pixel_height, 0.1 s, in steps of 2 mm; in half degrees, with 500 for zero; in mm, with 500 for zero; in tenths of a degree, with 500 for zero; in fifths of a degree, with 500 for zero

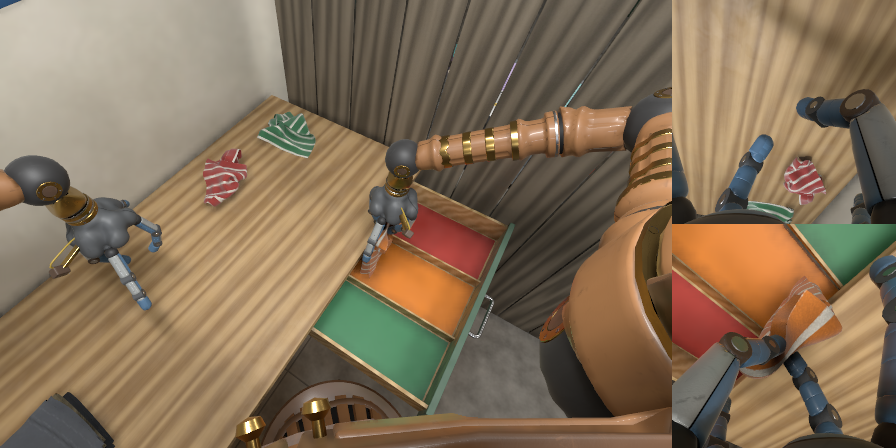R 149 807 506, 0 100 0, -83 0 56, 2, tips 0 -10 178, 115 0 177, 0 11 177, -116 0 176. L -470 698 367, 6 100 5, -89 8 -45, 44, tips 0 32 179, 146 0 157, 0 -31 179, -146 0 157. Base. Head -15 57. Camera 1737, 0 84 54, 100 0 0

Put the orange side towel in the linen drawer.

R390231460500500500498t500510494i500500500m500488493r500500500 L137252520500500500501t500500500i500500500m500500500r500500500
